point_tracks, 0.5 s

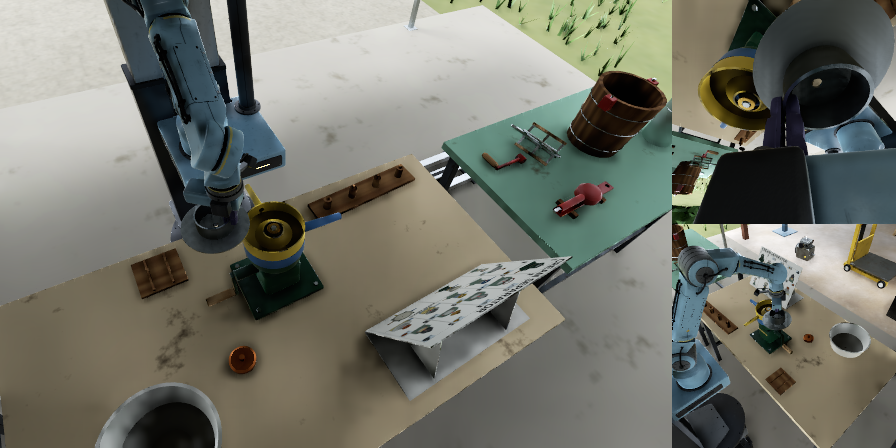R -218 -12 820, -9 59 80, -99 -17 2, 2. Base. Camera 973, 9 -59 -80
0: (222.1, 177.6, 0.725)
1: (235.5, 218.2, 0.820)
2: (224.9, 216.4, 0.821)
base: (0.000, 0.000, 0.000)

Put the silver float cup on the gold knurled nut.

0: (282.1, 172.3, 0.746)
1: (287.7, 212.3, 0.842)
2: (278.5, 210.7, 0.842)
